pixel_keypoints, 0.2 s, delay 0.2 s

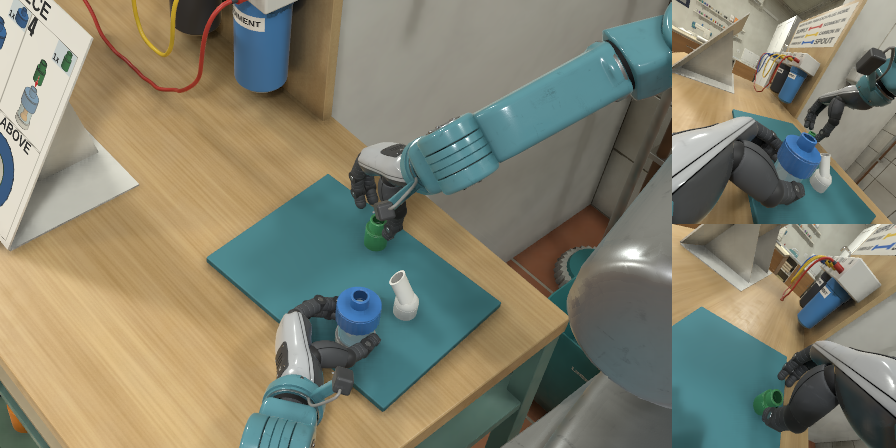R 51 -12 1263, -8 66 75, -47 -69 56, 43, tips 15 18 124, 21 76 125, 4 76 125. L 22 117 1179, 71 -16 68, 61 62 -49, 34, tips 15 -20 125, 21 -68 125, 3 -70 125. Base. Camera 993, 8 -66 -74

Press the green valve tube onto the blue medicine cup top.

R549393507549517508528472504t500506500i500497500m500498500 L440686501527666504506632498t501479495i500513496m500506498 B500500500
